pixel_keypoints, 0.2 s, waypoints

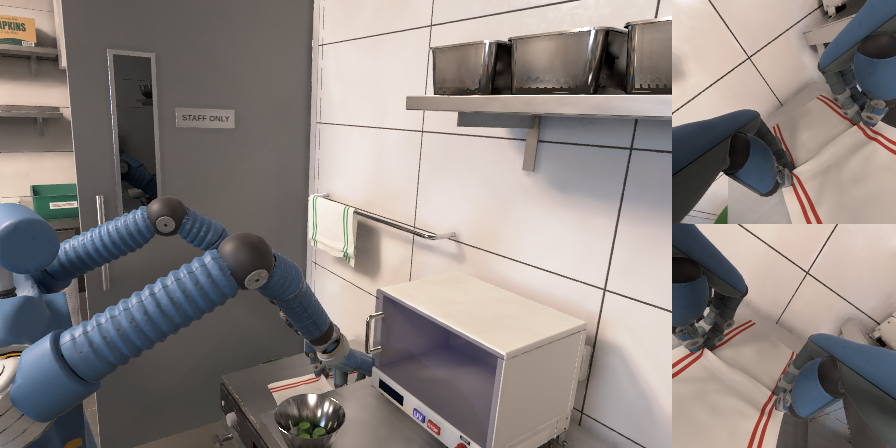R 50 528 1373, -5 97 23, 86 -7 50, 0, tips 27 63 199, 38 84 200, 7 80 200, -22 80 194. L -47 482 1552, -4 97 23, -92 5 -39, 0, tips 27 -63 198, 39 -85 201, 7 -82 199, -22 -81 194. Camera 859, 4 -97 -23

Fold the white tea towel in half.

R519698495514756495520753495t503534486i498481492m501491495r500500500 L486654496481704495490703497t503467487i497522491m501508496r500500500
